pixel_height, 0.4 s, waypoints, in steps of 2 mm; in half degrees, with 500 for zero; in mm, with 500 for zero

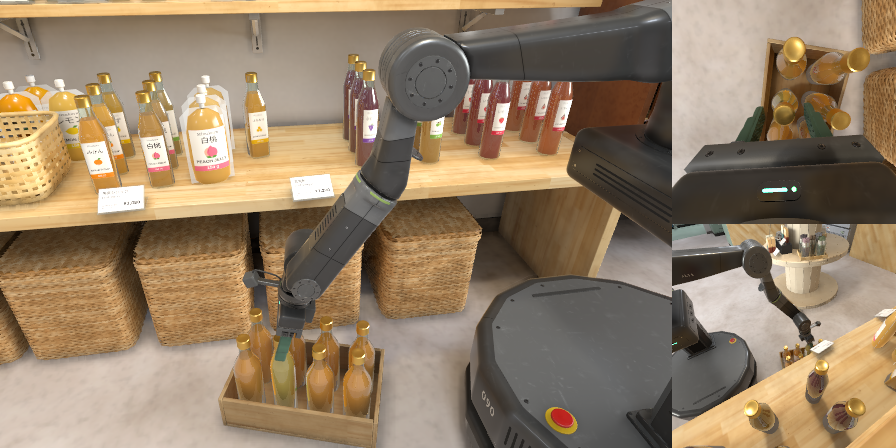R -112 670 636, -26 97 -2, -7 0 100, 56. Camera 891, 0 52 85, 100 0 0

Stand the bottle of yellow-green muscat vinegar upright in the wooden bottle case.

R280336118500500500500
